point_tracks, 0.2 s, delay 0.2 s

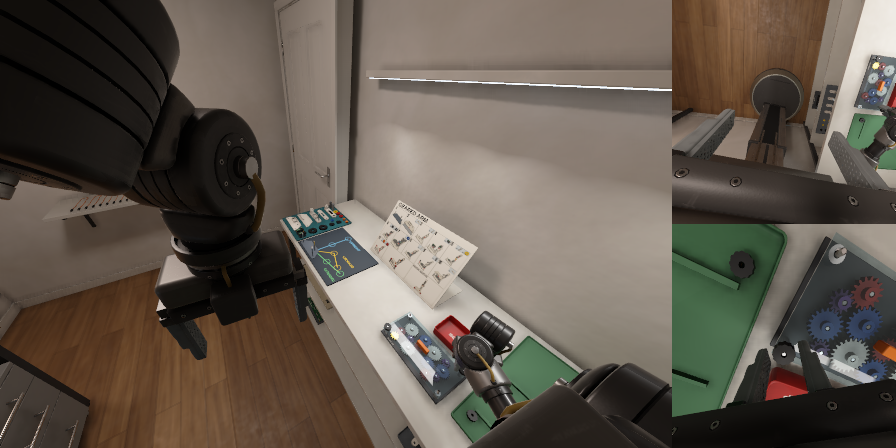R 390 440 679, 0 82 57, -93 -20 29, 34. L -102 128 278, 0 83 56, 92 -22 32, 110. Base. Head -23 34. Camera 799, 0 -82 -57
0: (477.9, 348.0, 0.611)
1: (473.4, 371.7, 0.671)
2: (453.9, 364.8, 0.687)
10: (226.0, 253.5, 0.211)
11: (303.2, 307.9, 0.299)
12: (193.8, 346.6, 0.257)
base: (0.000, 0.000, 0.000)
head: (-0.399, 0.601)

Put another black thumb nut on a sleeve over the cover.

0: (484.7, 346.7, 0.594)
1: (478.9, 368.5, 0.660)
2: (460.0, 366.6, 0.664)
10: (225.7, 253.6, 0.210)
11: (303.0, 307.9, 0.299)
12: (193.6, 346.8, 0.257)
